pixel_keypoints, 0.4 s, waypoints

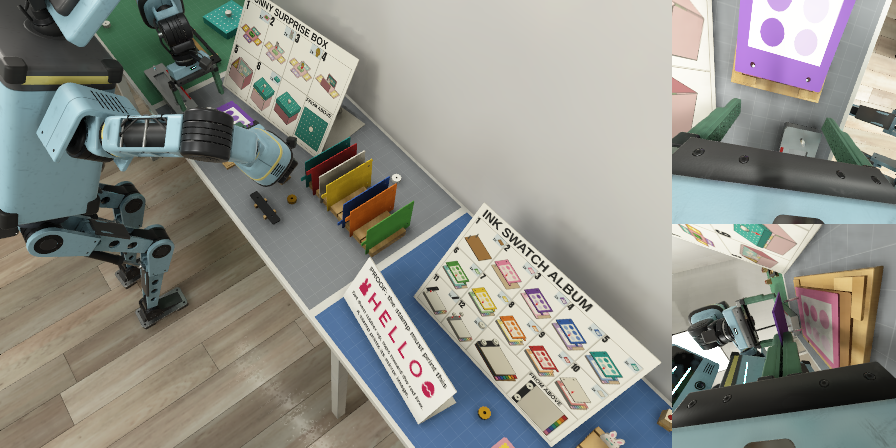R -262 -262 1460, -59 -55 59, 12 66 74, 1. L -383 -359 1532, 15 69 71, -79 52 -33, 110. Base. Camera 1168, 0 -54 -84

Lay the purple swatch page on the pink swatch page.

R426387501403354503405359499 L352255500 B500500500
